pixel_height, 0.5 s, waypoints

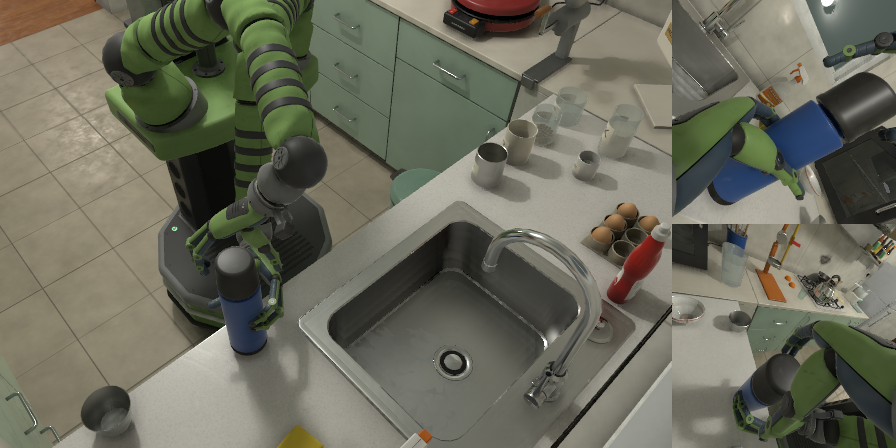R -157 794 589, -1 100 -1, -100 -1 -2, 110, tips 15 -21 143, 23 103 144, 6 104 144. L -187 931 582, -47 1 -88, -88 0 47, 76, tips 15 4 146, 23 -87 145, 6 -88 145. Camera 1046, 0 76 65, 100 -1 0

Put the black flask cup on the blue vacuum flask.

R241262249499423503501t501500500 L233311115500500500485t502475503i499527495m500514497
